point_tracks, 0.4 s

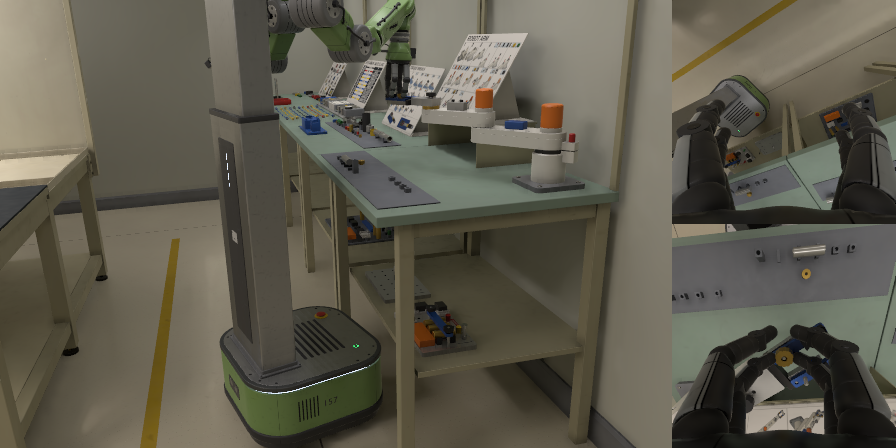R 187 -408 1840, -4 96 29, -15 -29 94, 13, tips 18 -14 147, 18 15 146, -18 17 147, -18 -17 147. L -382 -462 2172, 5 95 30, 27 -30 91, 126, tips 18 74 147, 18 -74 147, -18 -74 147, -18 74 147. Base. Camera 1196, -4 -95 -30
0: (397.7, 51.3, 1.806)
1: (396.4, 91.9, 1.825)
2: (393.8, 91.1, 1.856)
3: (0.018, -0.014, 0.147)
4: (0.018, 0.015, 0.146)
5: (-0.018, 0.017, 0.147)
6: (-0.018, -0.017, 0.147)
10: (227.4, 63.0, 2.135)
11: (239.2, 94.8, 2.238)
12: (221.9, 99.1, 2.105)
13: (0.018, 0.074, 0.147)
14: (0.018, -0.074, 0.147)
15: (-0.018, -0.074, 0.147)
16: (-0.018, 0.074, 0.147)
base: (0.000, 0.000, 0.000)

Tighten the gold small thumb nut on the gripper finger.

0: (397.7, 51.1, 1.807)
1: (394.5, 91.6, 1.829)
2: (395.4, 90.7, 1.860)
4: (0.018, 0.014, 0.146)
5: (-0.018, 0.000, 0.141)
6: (-0.018, 0.000, 0.140)
10: (227.5, 63.0, 2.135)
11: (239.2, 94.8, 2.238)
12: (221.9, 99.1, 2.105)
